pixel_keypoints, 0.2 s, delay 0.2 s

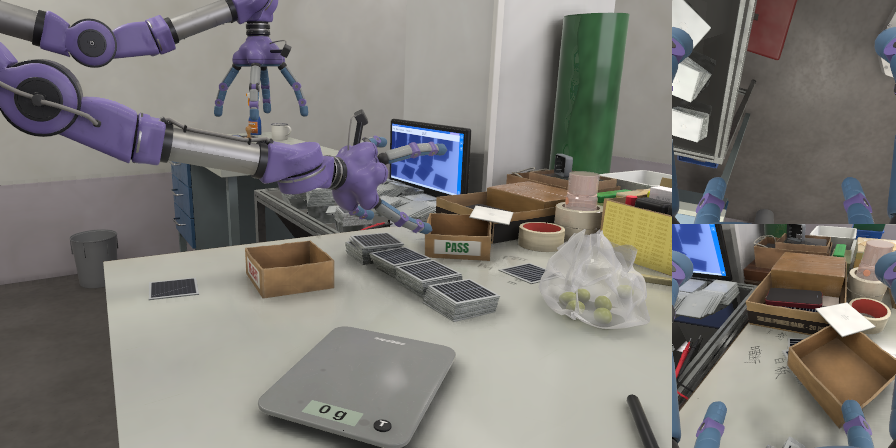R 132 -82 1155, 73 5 68, 35 83 -44, 195, tips 0 -110 179, 110 0 178, 1 108 179, -110 0 179. L -192 -291 1460, 0 96 26, -2 26 -96, 195, tips 0 110 179, 110 0 179, 0 -110 179, -110 0 179. Camera 361, 0 -96 -26

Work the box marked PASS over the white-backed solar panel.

R522429499542378499585505499t500499500i500500500m497503498r500500500 L423257500
